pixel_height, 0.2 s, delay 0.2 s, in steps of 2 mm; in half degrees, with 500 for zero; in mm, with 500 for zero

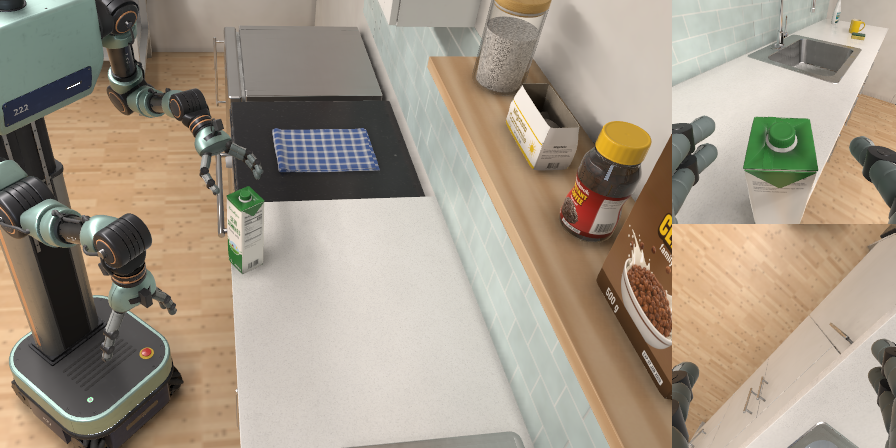R -282 1032 783, 0 100 0, 59 0 81, 126, tips 0 -75 146, 12 74 147, -12 74 147. L -149 1029 1238, 58 38 -72, -78 0 -63, 102, tips 0 60 146, 12 -60 147, -12 -60 147. Camera 2194, 6 68 73, 100 -9 0

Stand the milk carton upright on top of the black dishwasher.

R138328581500500500500 L241199558499500501491t500497500i500505500m500505500
